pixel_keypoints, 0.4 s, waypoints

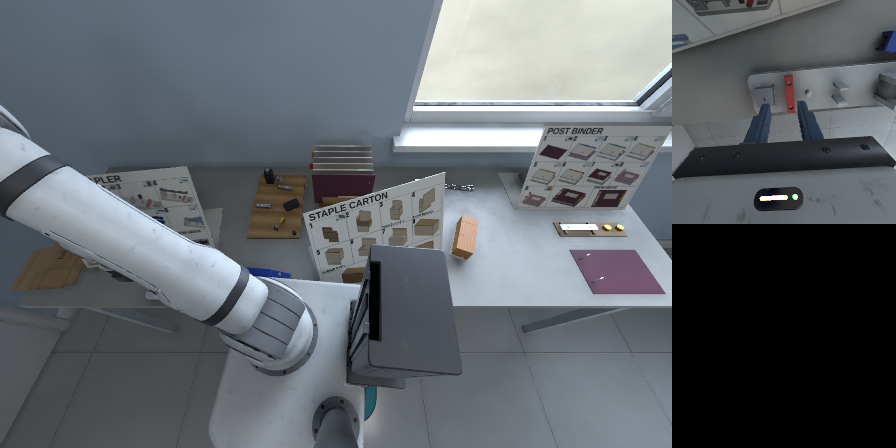R -528 150 726, 0 53 85, 100 2 -1, 34. Base. Head -85 58. Camera 793, 0 -53 -85

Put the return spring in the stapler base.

R349505547360541532378530548 B500500500
